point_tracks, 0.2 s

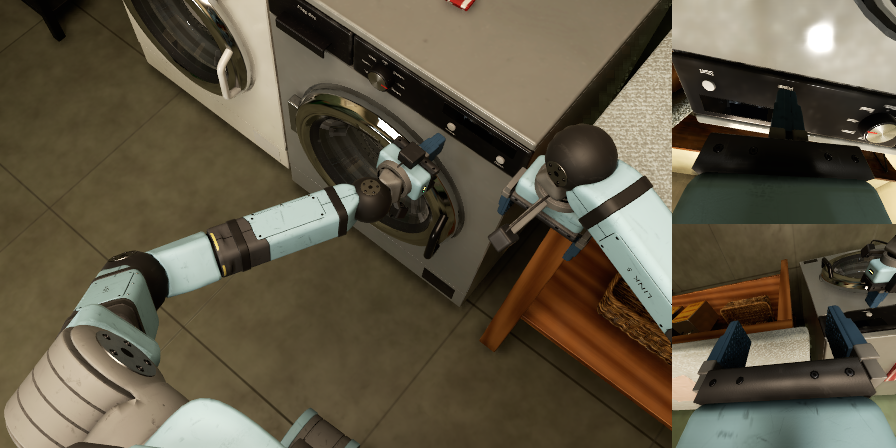R 276 -1 958, 1 42 91, -76 -58 28, 94. L 177 -139 1262, 71 -57 42, -70 -65 30, 0. Camera 1836, -1 -42 -91
0: (566.3, 179.8, 0.849)
1: (577.1, 247.5, 0.942)
2: (505.6, 197.9, 0.974)
10: (389.0, 181.4, 1.212)
11: (430.6, 140.7, 1.265)
12: (439.0, 147.6, 1.259)

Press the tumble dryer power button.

10: (389.6, 180.9, 1.212)
11: (431.1, 140.2, 1.265)
12: (439.6, 147.2, 1.259)
